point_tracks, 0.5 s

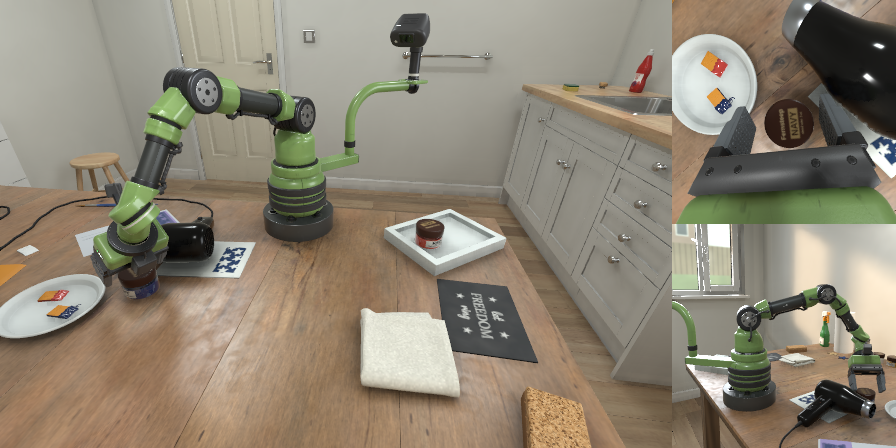R -375 72 614, -48 50 73, 64 -37 67, 79. Camera 424, 0 -88 -48
0: (132.6, 231.0, 0.527)
1: (99.9, 275.5, 0.581)
2: (156.9, 250.8, 0.648)

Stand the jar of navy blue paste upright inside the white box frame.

0: (136.3, 244.3, 0.541)
1: (103.9, 286.7, 0.595)
2: (159.3, 261.4, 0.662)
